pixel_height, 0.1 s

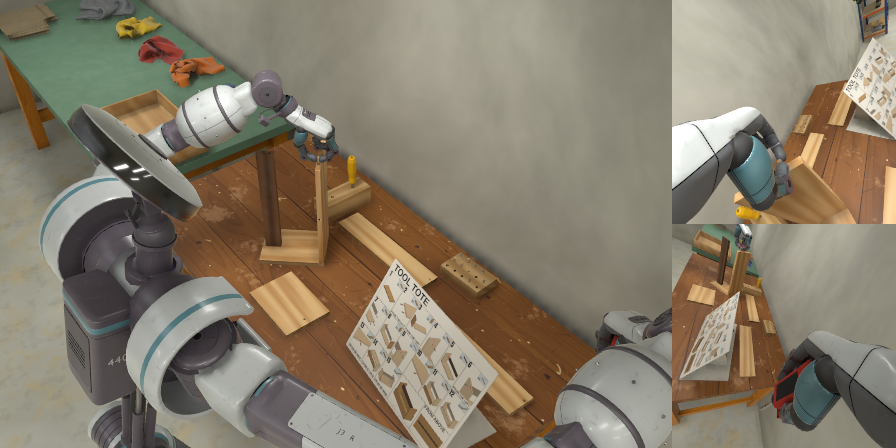R 503 1045 779, 0 100 -1, 0 1 100, 34, tips 7 29 151, 30 80 153, 6 88 154. L -63 1114 1541, 8 100 0, -99 8 9, 0, tips 24 -45 133, 27 -69 135, 9 -55 83. Base. Camera 1500, -1 66 75, 100 1 0

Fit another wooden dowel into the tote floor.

R610365456500500500485t512547483i499473489m501481493 L318161381t501497499i501503499m500500500 B500500500
